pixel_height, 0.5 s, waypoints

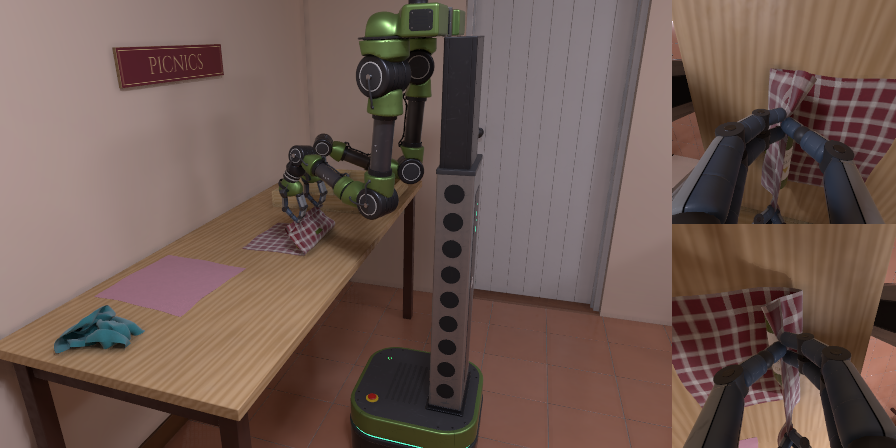R -94 602 1909, 15 99 -6, 93 -16 -34, 0, tips 0 -6 145, 12 4 146, -12 5 146. L -163 602 1735, 14 99 -6, -93 15 35, 0, tips 0 6 145, 12 -6 146, -12 -5 147. Base. Camera 726, -1 34 94, 100 3 0

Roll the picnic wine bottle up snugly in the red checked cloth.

R310209092496500490500t500515492i500488494m500489494 L289225092496500489501t500485492i500511495m500511494 B500500500
